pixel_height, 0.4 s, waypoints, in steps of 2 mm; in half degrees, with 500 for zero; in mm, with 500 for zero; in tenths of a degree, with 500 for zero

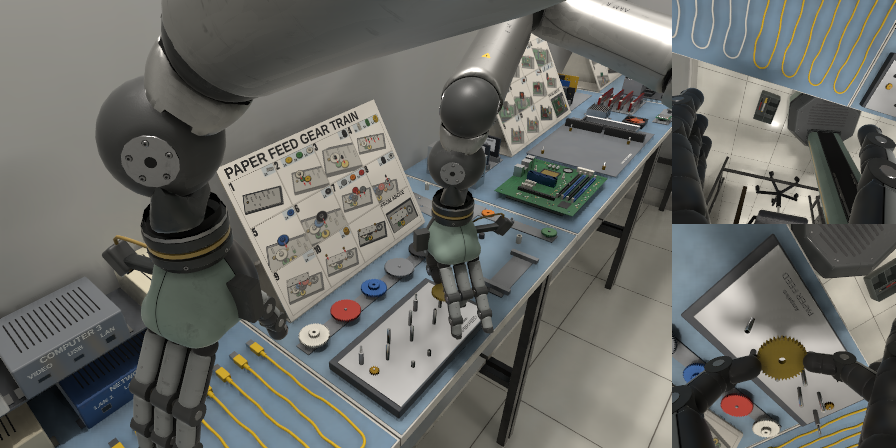R 151 536 599, 1 100 -1, 27 -2 -96, 32, tips 0 -27 129, 23 92 138, 0 23 130, -23 83 142. L -114 350 286, 0 100 0, 49 0 87, 126, tips 0 76 145, 23 -74 147, 0 -74 147, -23 -74 147. Base. Camera 1426, -3 55 84, 100 5 0

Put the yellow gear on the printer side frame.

R436319441500524500486t500504498i500500500m500495498r500500500 L227380538 B500500500
